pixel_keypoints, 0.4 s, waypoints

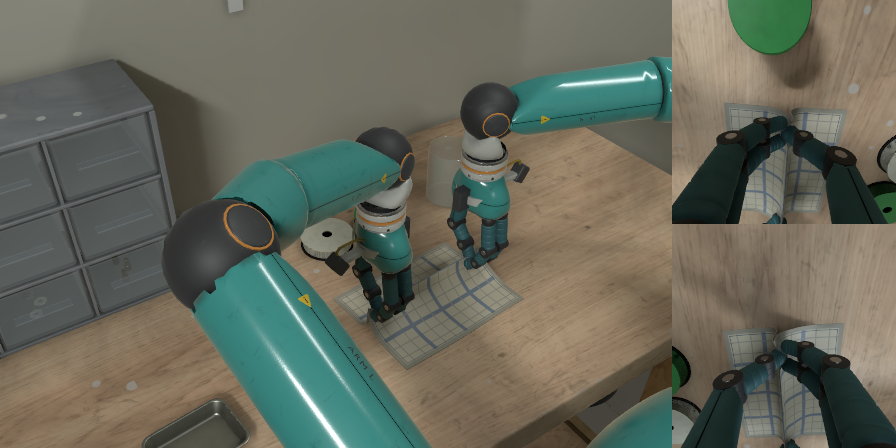R 199 44 1027, 3 79 62, 59 48 -65, 0, tips 0 -7 146, 12 5 147, -12 4 147. L 60 110 950, 3 78 62, -59 -48 65, 0, tips 0 7 145, 12 -5 146, -12 -4 147. Camera 715, -2 -79 -62

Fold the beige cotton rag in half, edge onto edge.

R616365505604466506617476504t500518491i500485493m500487494 L521440496518544495528555496t500484491i500512494m500513494
